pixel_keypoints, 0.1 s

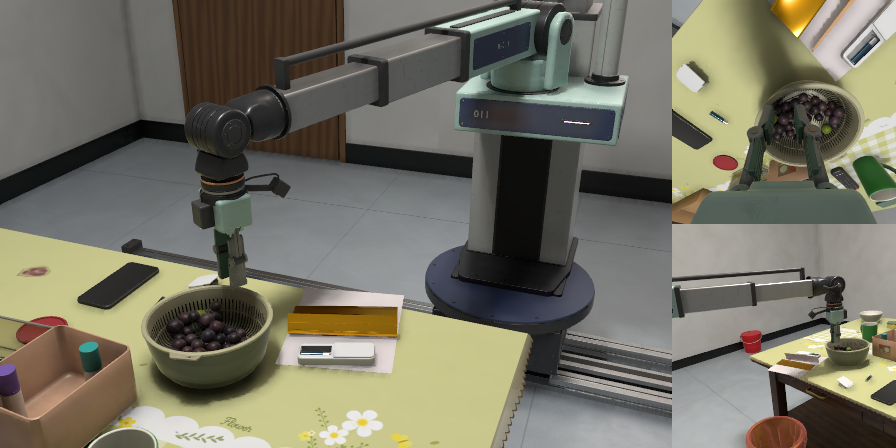R -160 75 1096, 3 91 42, 58 33 -75, 26. Camera 637, -2 -91 -42

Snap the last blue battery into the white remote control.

R349449534347547528368558538
